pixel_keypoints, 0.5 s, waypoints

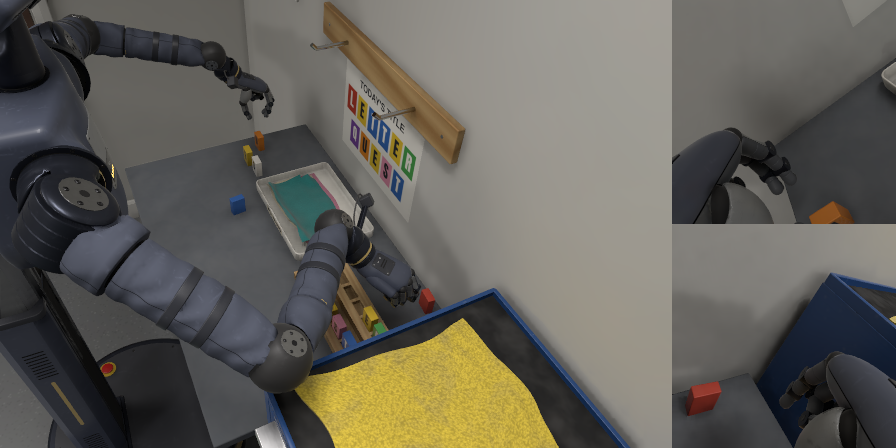R 128 142 1098, 17 61 77, 89 25 -39, 29, tips 15 16 125, 15 77 126, 6 43 75, -10 40 66, -22 39 59. L -229 -321 1538, -4 70 72, -89 30 -34, 32, tips 15 -23 124, 24 -71 125, 6 -71 126, -10 -40 66, -21 -39 59. Base. Camera 1011, 4 -69 -72

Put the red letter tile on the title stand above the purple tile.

R557544518558577523577597512t500500500i500500500m500500500r500500500l500500500 L418279500413337501428332499t500500500i500500500m500500500r500500500l500500500 B500500500
